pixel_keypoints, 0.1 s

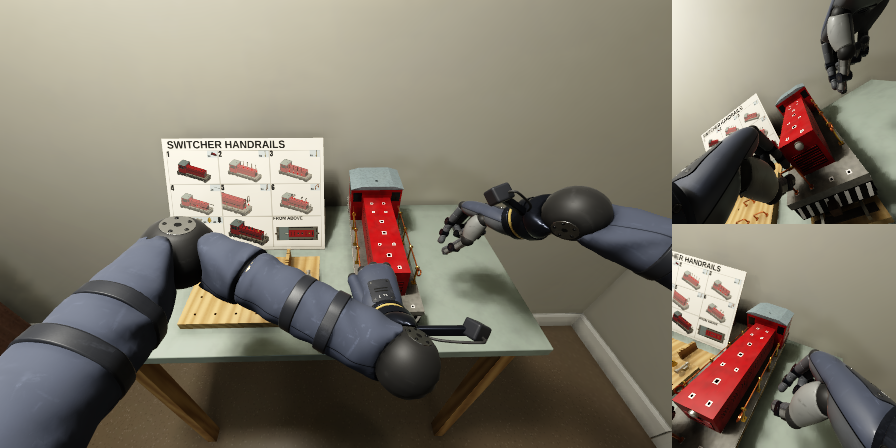R 220 38 568, -42 66 62, -2 -69 72, 4, tips 15 32 125, 16 60 125, 6 43 74, -10 40 66, -21 39 59. L 77 130 535, 0 38 92, 14 92 -38, 1, tips 15 -35 124, 16 -58 125, 6 -44 74, -10 -40 66, -21 -39 59. Base. Camera 1377, 0 -76 -65

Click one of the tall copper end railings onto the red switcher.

Rt500500499i500500500m500500499r500500500l500500500 L551581493541611493538589497t500500500i500500500m500500500l500500500 B500500500
